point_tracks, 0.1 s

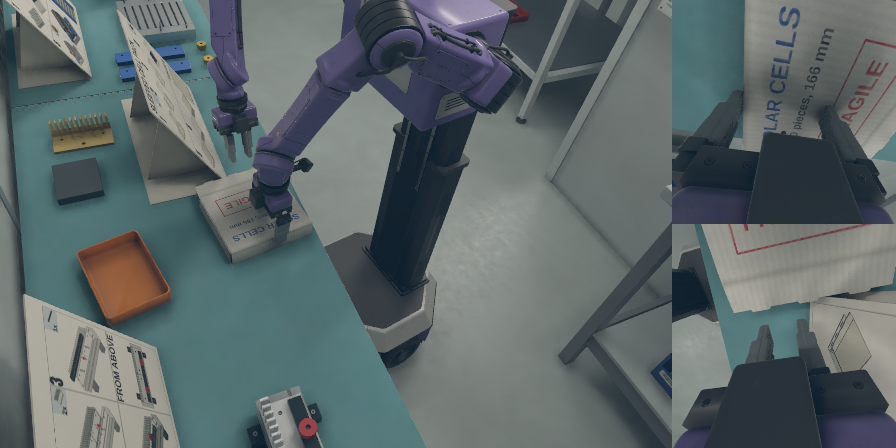R -234 -172 1320, 1 78 62, -86 33 -40, 31. L -149 -10 1220, -14 58 80, -50 -74 45, 94. Base. Camera 1820, 10 -65 -75
0: (232.6, 107.3, 1.245)
1: (248.7, 149.5, 1.330)
2: (229.2, 155.4, 1.310)
10: (271.7, 184.7, 1.124)
11: (257.9, 200.5, 1.246)
12: (280.5, 237.8, 1.194)
base: (0.000, 0.000, 0.000)

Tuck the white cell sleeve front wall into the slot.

0: (234.2, 110.9, 1.242)
1: (250.2, 153.1, 1.327)
2: (230.7, 159.0, 1.307)
10: (271.2, 184.5, 1.125)
11: (257.5, 200.3, 1.247)
12: (280.0, 237.5, 1.196)
